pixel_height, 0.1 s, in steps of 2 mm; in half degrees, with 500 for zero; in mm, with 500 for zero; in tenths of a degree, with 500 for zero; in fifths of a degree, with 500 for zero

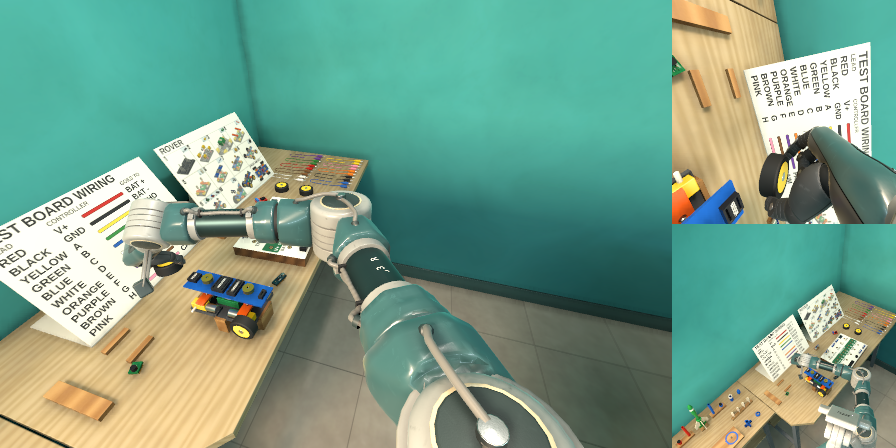R -393 479 491, 11 82 56, -99 13 -1, 33, tips 15 14 124, 14 80 125, 6 45 63, -10 43 56, -22 42 51. Base. Head -53 37. Camera 1382, 0 60 80, 100 0 0

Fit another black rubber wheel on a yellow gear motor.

R161265458485465489484t502525495i503474495m500500500r500501500l501499501 B500500500 E501500
